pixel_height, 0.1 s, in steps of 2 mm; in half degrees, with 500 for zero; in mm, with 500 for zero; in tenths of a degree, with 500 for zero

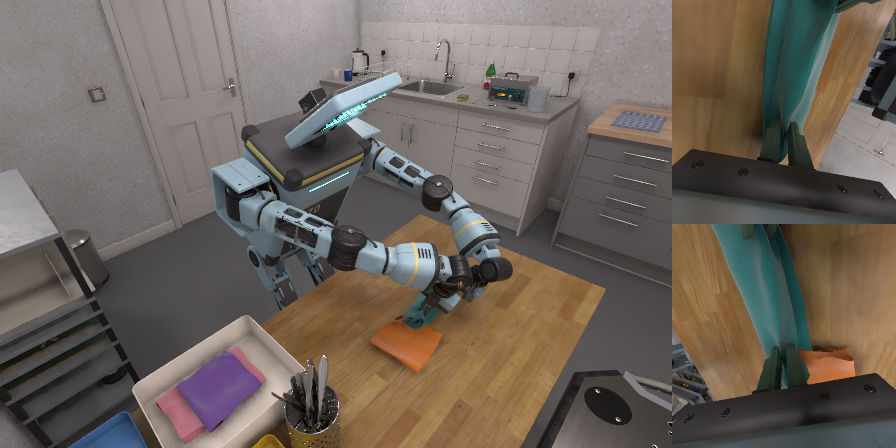R 238 850 811, -30 92 25, 70 38 -60, 9. L 329 863 914, -51 74 44, -56 -67 48, 12. Base. Camera 1651, -2 54 84, 100 4 0

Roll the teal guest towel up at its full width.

R423309401499500499525 L444288393499500499514 B500500500
